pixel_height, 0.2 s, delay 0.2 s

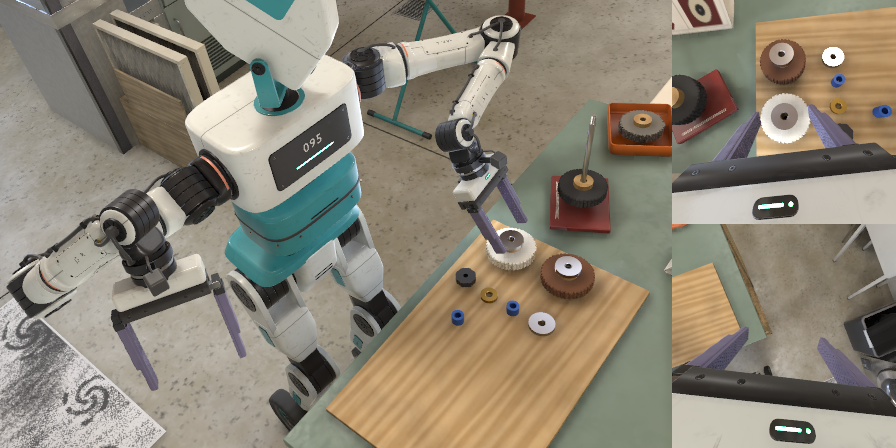R -345 827 520, 11 94 -32, -95 0 -32, 128. L 210 1080 939, 40 87 -30, -60 0 -80, 88. Camera 1166, -11 72 68, 99 15 0

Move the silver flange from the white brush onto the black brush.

R195363340 L509237070500500500486
